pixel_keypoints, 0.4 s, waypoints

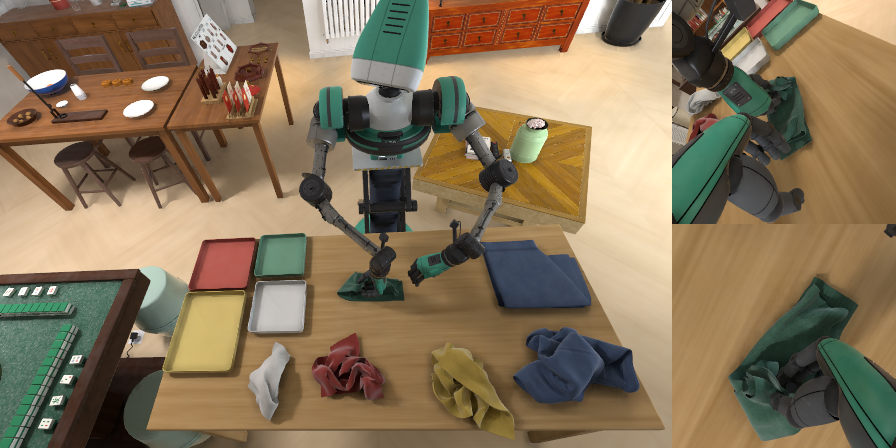R 93 213 1174, -67 35 66, 72 51 47, 3, tips 17 40 124, 21 58 125, 4 57 125, -13 53 121, -28 55 109. L 305 175 1116, 9 61 79, 100 -5 -8, 44, tips 15 -17 124, 21 -76 125, 4 -77 125, -12 -76 122, -28 -79 109. Base. Camera 1108, -9 -61 -79

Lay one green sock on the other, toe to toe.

R554575510526587506528589502t500519492i499490497m500494498r500500500l500501499 L592547500598574500576575500t500500500i500500500m500500500r500500500l500500500 B500500500
